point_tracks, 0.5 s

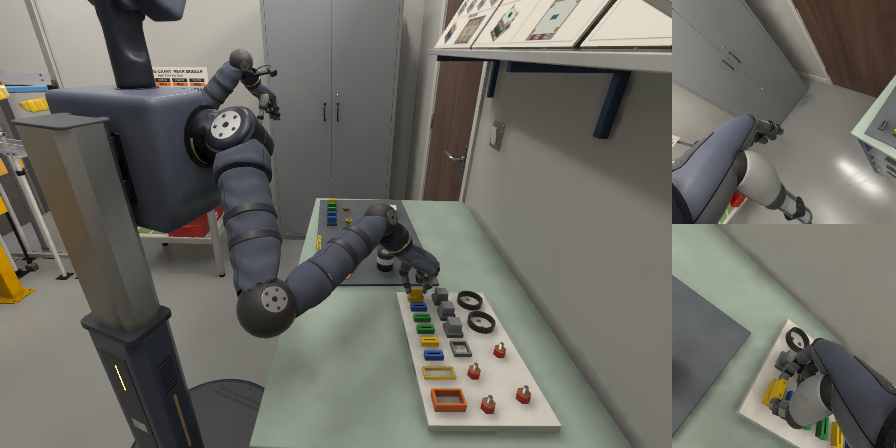R 198 157 840, -1 89 45, 100 0 2, 13, tips 14 27 124, 15 64 125, 7 45 63, -10 43 56, -22 42 51. L -245 -381 1259, 0 89 45, -39 42 -82, 96, tips 15 12 123, 21 -106 124, 4 -106 125, -13 -107 122, -28 -104 102. Base. Camera 572, 0 -89 -45
0: (422.2, 245.1, 0.785)
1: (409.5, 287.7, 0.839)
2: (422.9, 287.6, 0.840)
3: (0.014, 0.027, 0.124)
4: (0.015, 0.064, 0.125)
5: (0.007, 0.045, 0.063)
6: (-0.010, 0.043, 0.056)
7: (-0.022, 0.042, 0.051)
10: (264.9, 83.3, 1.205)
11: (258.7, 121.4, 1.211)
12: (276.3, 116.1, 1.307)
13: (0.015, 0.012, 0.123)
14: (0.021, -0.106, 0.124)
15: (0.004, -0.106, 0.125)
16: (-0.013, -0.107, 0.122)
17: (-0.028, -0.104, 0.102)
base: (0.000, 0.000, 0.000)

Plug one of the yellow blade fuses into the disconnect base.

0: (421.9, 244.6, 0.785)
1: (409.3, 287.3, 0.839)
2: (422.9, 287.2, 0.839)
3: (0.015, 0.025, 0.124)
4: (0.016, 0.066, 0.126)
5: (0.007, 0.046, 0.063)
10: (264.8, 83.4, 1.205)
11: (258.5, 121.5, 1.212)
12: (276.1, 116.2, 1.307)
